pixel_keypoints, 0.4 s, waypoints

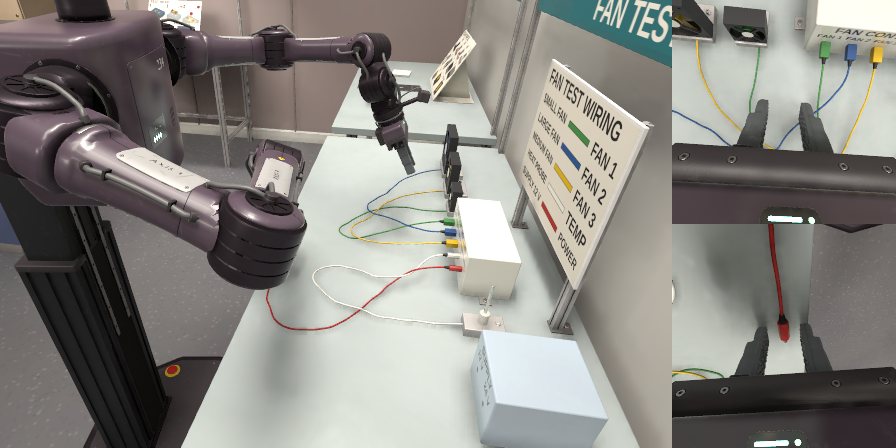R -122 49 952, 3 56 83, -99 -10 11, 32. L 180 -144 1014, 43 79 43, -15 54 -83, 32. Base. Camera 587, 2 -84 -55

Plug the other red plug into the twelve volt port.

R439489507458535506436532506 L554345500572418500572405500 B500500500
